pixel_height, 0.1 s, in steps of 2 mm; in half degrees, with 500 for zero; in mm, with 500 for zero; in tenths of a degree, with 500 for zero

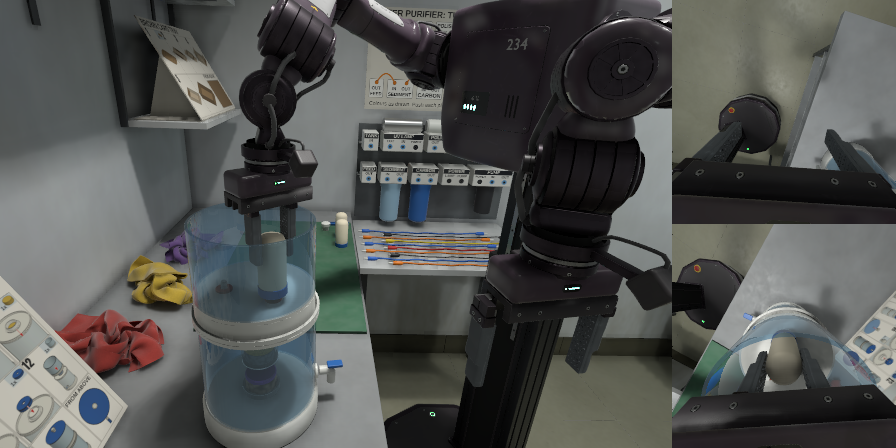R -84 240 497, 0 100 0, -75 0 -66, 41. L 210 276 320, 0 100 1, -98 0 -19, 110. Base. Camera 1322, 1 36 93, 100 -3 0

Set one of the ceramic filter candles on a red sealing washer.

R271251540500554500490 L527364523 B500500500
